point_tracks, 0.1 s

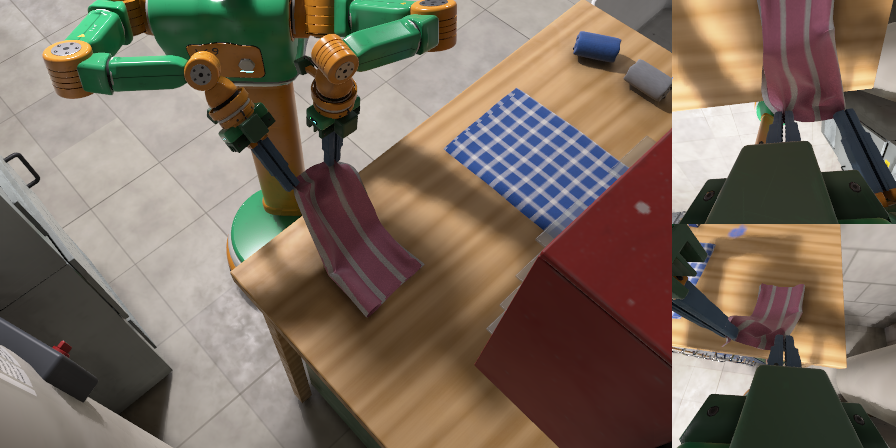R -80 -72 1030, 55 72 42, -70 67 -25, 2. L -7 -117 1054, -2 51 86, -75 56 -35, 3. Camera 1906, -3 -48 -87
0: (244.9, 125.1, 0.980)
1: (292.8, 176.5, 1.033)
2: (283.4, 185.2, 1.027)
10: (332.4, 109.4, 0.951)
11: (326.1, 159.1, 1.050)
12: (336.2, 152.2, 1.058)

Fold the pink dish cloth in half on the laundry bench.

0: (241.7, 119.1, 0.967)
1: (289.8, 171.3, 1.023)
2: (280.1, 180.1, 1.017)
10: (330.4, 104.0, 0.940)
11: (323.6, 152.9, 1.041)
12: (332.4, 147.0, 1.048)
